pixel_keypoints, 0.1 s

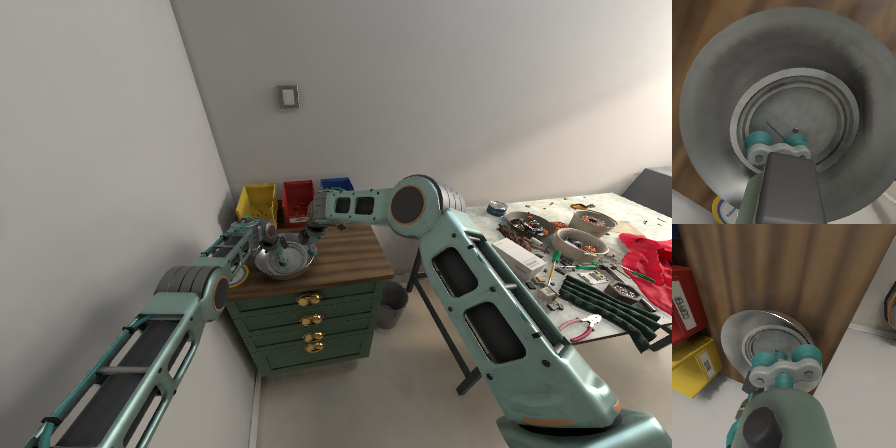R -94 78 783, -29 58 76, 49 78 -40, 40. L -205 134 867, 17 61 77, 53 61 -60, 0. Camera 1546, 0 -80 -61

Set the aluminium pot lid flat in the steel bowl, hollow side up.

R494491511481516505490535499 L433526502447554500444550499
